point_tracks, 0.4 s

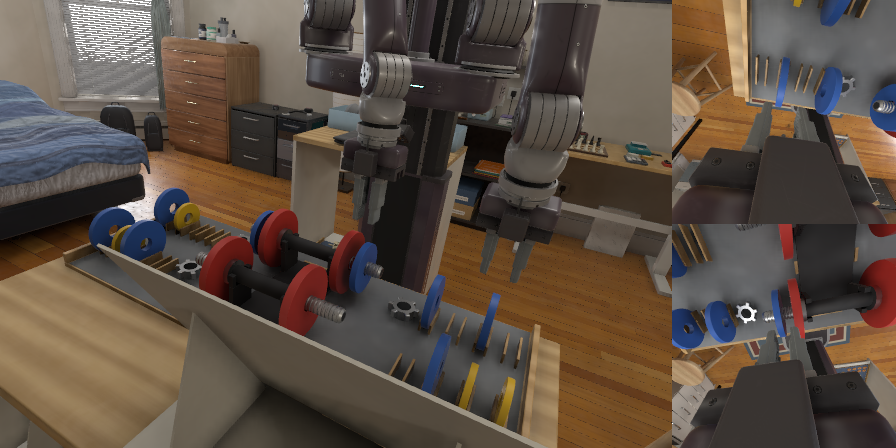R 53 -18 691, -10 91 39, -88 -27 40, 18. L 248 64 601, -1 83 55, -88 -27 39, 32. Base. Camera 455, 9 -90 -43
0: (375.4, 143.6, 0.644)
1: (375.5, 215.4, 0.683)
2: (355.7, 209.7, 0.699)
10: (521.5, 196.5, 0.535)
11: (482.2, 260.5, 0.612)
12: (518.4, 271.5, 0.591)
base: (0.000, 0.000, 0.000)

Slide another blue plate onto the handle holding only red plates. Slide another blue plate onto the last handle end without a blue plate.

0: (325.4, 112.5, 0.637)
1: (327.8, 186.8, 0.677)
2: (308.9, 181.6, 0.692)
10: (503.6, 194.3, 0.540)
11: (467.3, 257.7, 0.618)
12: (502.6, 268.4, 0.597)
